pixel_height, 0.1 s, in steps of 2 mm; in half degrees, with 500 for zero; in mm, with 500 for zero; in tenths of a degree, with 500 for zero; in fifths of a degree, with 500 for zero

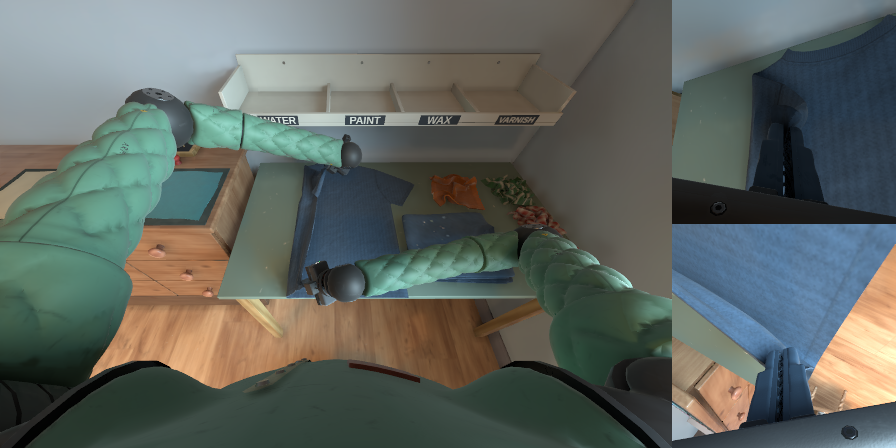R -91 659 278, -55 77 32, 33 56 -76, 2. L -35 601 770, -38 69 62, 79 59 -17, 4. Base. Head 0 52. Camera 1481, 0 79 61, 100 0 0

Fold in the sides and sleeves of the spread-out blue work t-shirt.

R308283408500499506498 L332167434499503506498 B500500500
